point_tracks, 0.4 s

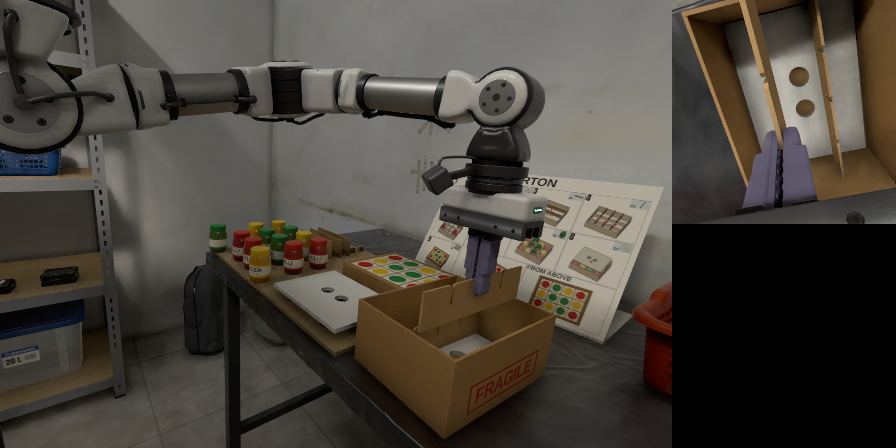R 183 76 438, -6 97 22, -55 -22 81, 2. Base. Camera 302, 6 -97 -22
0: (491.3, 189.9, 0.412)
1: (484.0, 285.0, 0.429)
2: (468.8, 278.9, 0.447)
base: (0.000, 0.000, 0.000)

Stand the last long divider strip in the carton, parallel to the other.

0: (490.0, 194.6, 0.414)
1: (482.2, 288.7, 0.433)
2: (468.4, 282.9, 0.449)
